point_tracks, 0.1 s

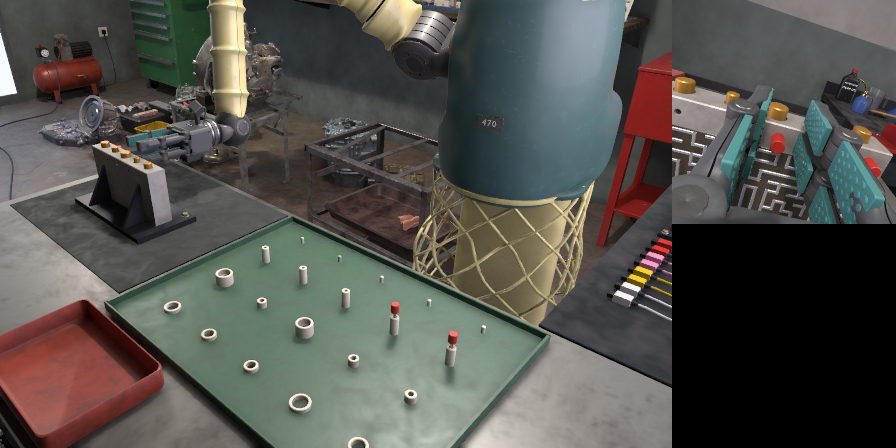R -397 -152 1113, -68 31 -67, -74 -32 60, 30. Camera 522, 0 -88 -48
0: (190.7, 136.5, 1.193)
1: (146.9, 151.6, 1.099)
2: (134.2, 145.7, 1.128)

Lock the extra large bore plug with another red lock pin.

0: (196.2, 135.5, 1.201)
1: (153.3, 150.4, 1.106)
2: (140.4, 144.6, 1.136)
